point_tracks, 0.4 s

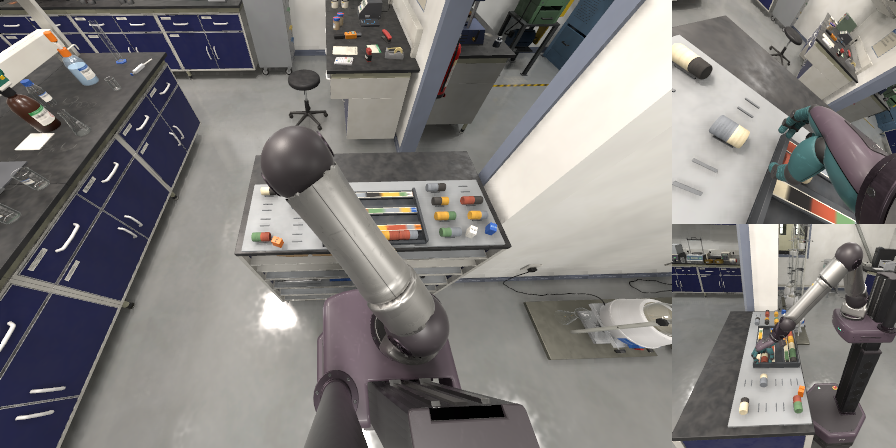R -78 -114 896, 0 51 86, -5 -86 51, 49, tips 15 14 124, 24 79 125, 6 79 125, -10 40 65, -22 39 57. Base. Camera 796, 0 -51 -86
0: (313.2, 173.4, 0.793)
1: (315.6, 201.4, 0.878)
2: (315.6, 187.7, 0.913)
3: (0.015, 0.014, 0.124)
4: (0.024, 0.079, 0.125)
5: (0.006, 0.079, 0.125)
6: (-0.010, 0.040, 0.065)
7: (-0.022, 0.039, 0.057)
base: (0.000, 0.000, 0.000)

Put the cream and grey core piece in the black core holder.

0: (294.1, 175.1, 0.794)
1: (298.5, 202.9, 0.880)
2: (299.0, 189.2, 0.915)
3: (0.015, 0.015, 0.124)
4: (0.024, 0.078, 0.125)
6: (-0.010, 0.040, 0.066)
7: (-0.021, 0.039, 0.060)
